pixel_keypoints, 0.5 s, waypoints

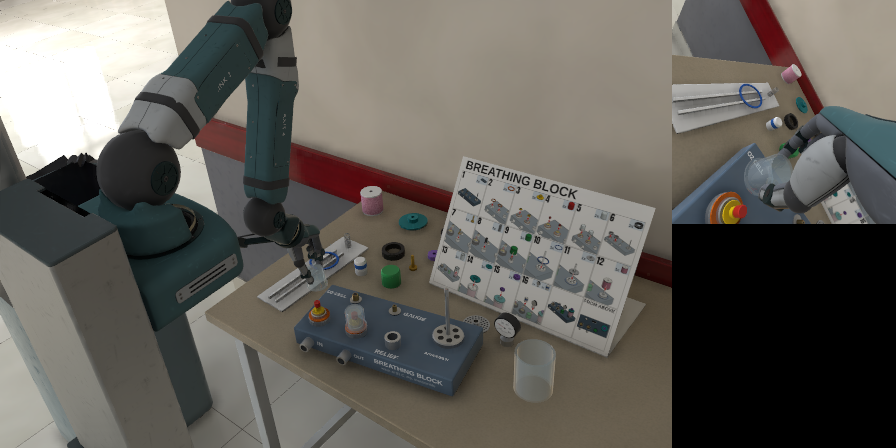R -45 96 1420, 28 84 47, 36 -55 75, 22, tips 15 20 124, 15 70 125, 6 45 63. Base. Camera 996, -12 -83 -54

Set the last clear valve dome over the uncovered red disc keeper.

R459515480474594484480582476t500504499i500496500m500499504
